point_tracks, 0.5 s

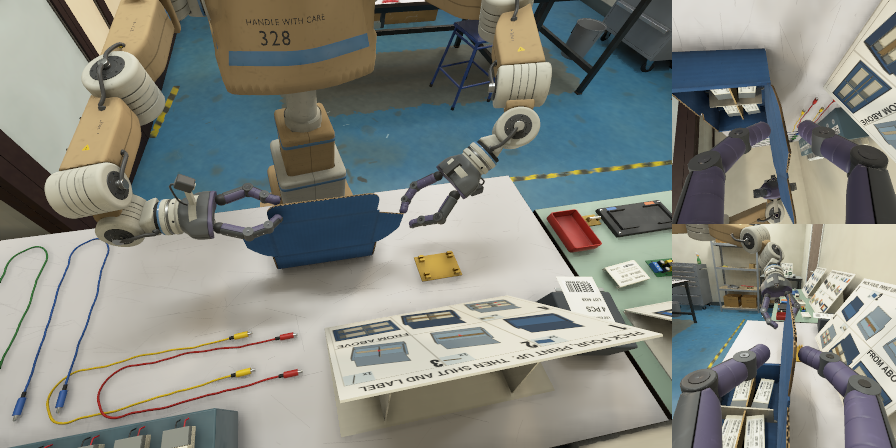R -110 -25 526, 98 -8 17, 16 82 -55, 25, tips 0 -21 146, 0 21 147. L 153 -19 617, -68 63 38, 30 71 -63, 24, tips 0 21 146, 0 -20 147. Base. Camera 659, 1 -55 -83
0: (199.4, 213.9, 0.506)
1: (271.3, 198.9, 0.539)
2: (272.6, 219.0, 0.514)
3: (0.000, -0.021, 0.146)
4: (0.000, 0.021, 0.147)
10: (458.6, 173.3, 0.572)
11: (414.7, 221.1, 0.603)
12: (404.8, 206.2, 0.631)
13: (0.000, 0.021, 0.146)
14: (0.000, -0.020, 0.147)
base: (0.000, 0.000, 0.000)

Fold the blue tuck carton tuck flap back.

0: (199.0, 213.7, 0.506)
1: (271.2, 201.0, 0.536)
2: (272.1, 216.4, 0.517)
3: (0.000, -0.016, 0.146)
4: (0.000, 0.016, 0.147)
10: (458.4, 173.6, 0.572)
11: (414.6, 221.5, 0.603)
12: (404.6, 206.4, 0.631)
14: (0.000, -0.020, 0.146)
